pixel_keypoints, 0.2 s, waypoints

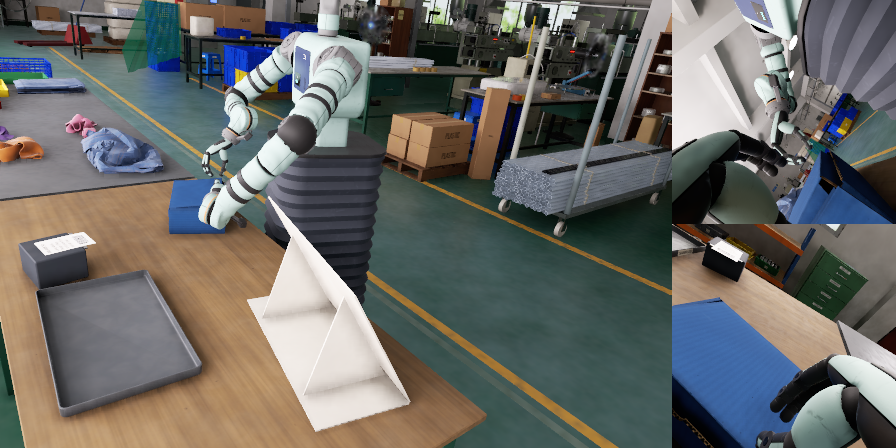R -394 -167 1607, -3 98 22, -94 5 -34, 18, tips 13 24 104, 18 54 105, 4 55 105. L -348 -62 1422, -36 33 87, -4 93 -37, 75, tips 12 4 105, 17 -83 106, 3 -83 105. Base. Camera 1462, 10 -91 -40

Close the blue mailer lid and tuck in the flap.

R380365525388420521374419518t500499500i500502500m500501500 L389439509378485506382446506t500500500i500500500m500500500 B500500500
